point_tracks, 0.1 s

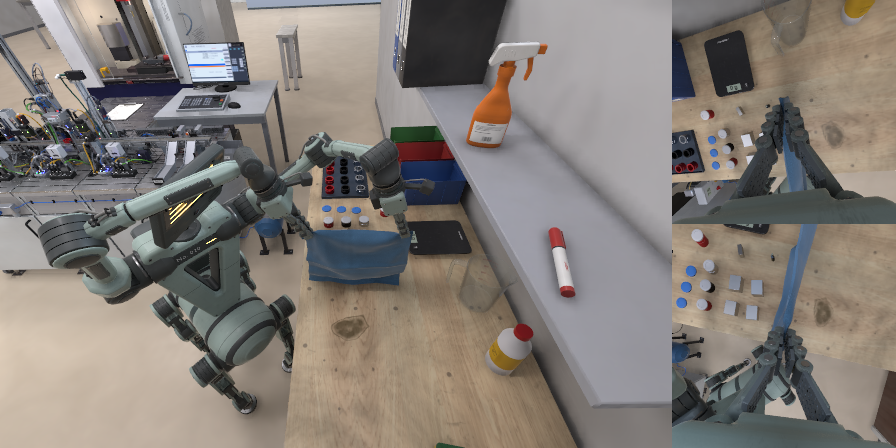R -77 20 776, 41 59 70, 2 76 -65, 3. L 174 16 767, 36 61 71, 2 75 -66, 3. Camera 826, -4 -73 -69
0: (280.5, 201.0, 0.692)
1: (305.6, 227.1, 0.783)
2: (305.2, 234.1, 0.768)
10: (392.3, 197.9, 0.682)
11: (403.7, 232.6, 0.759)
12: (402.2, 225.7, 0.774)

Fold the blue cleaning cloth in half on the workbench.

0: (281.6, 223.0, 0.686)
1: (305.7, 246.7, 0.779)
2: (305.5, 253.1, 0.766)
10: (393.6, 219.1, 0.679)
11: (404.3, 251.5, 0.758)
12: (403.0, 245.2, 0.771)
